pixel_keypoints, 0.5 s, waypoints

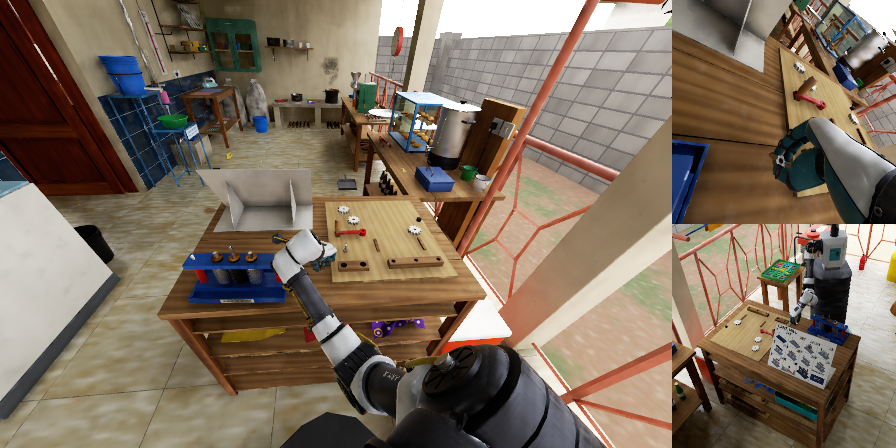R -59 146 775, -3 78 62, 36 -57 74, 9, tips 15 34 124, 24 59 125, 6 57 125, -10 41 58, -22 41 53. Base. Head -40 36. Camera 1432, 3 -79 -62

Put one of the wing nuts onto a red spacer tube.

R476505444477550455478544447t501509497i499496498m500496498r500501499l500501499 B500500500
